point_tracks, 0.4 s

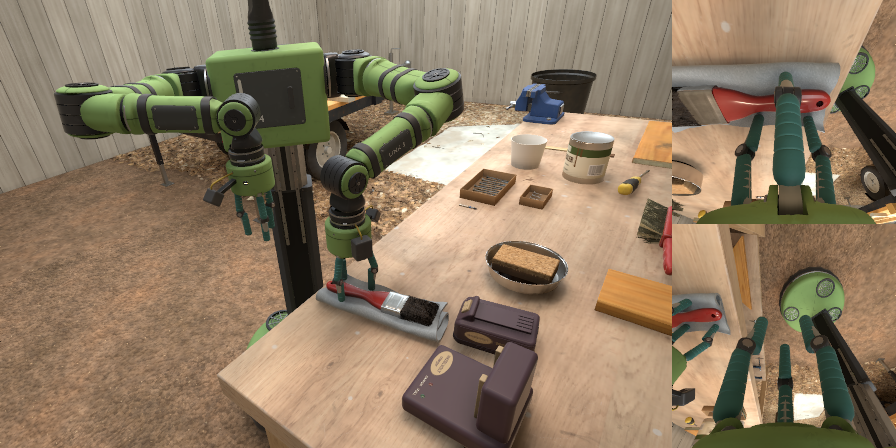R -150 9 807, 8 87 50, -100 4 8, 43. L 32 120 786, 8 87 50, -99 2 12, 61. Camera 529, -8 -86 -50
0: (249.8, 172.3, 0.747)
1: (276.0, 226.9, 0.804)
2: (245.3, 228.3, 0.809)
10: (347.4, 231.7, 0.727)
11: (330.7, 284.1, 0.791)
12: (372.1, 283.9, 0.781)

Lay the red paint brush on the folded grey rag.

0: (249.7, 172.2, 0.747)
1: (276.0, 226.8, 0.804)
2: (245.3, 228.2, 0.809)
10: (347.6, 201.1, 0.702)
11: (330.3, 257.7, 0.766)
12: (373.0, 257.1, 0.757)
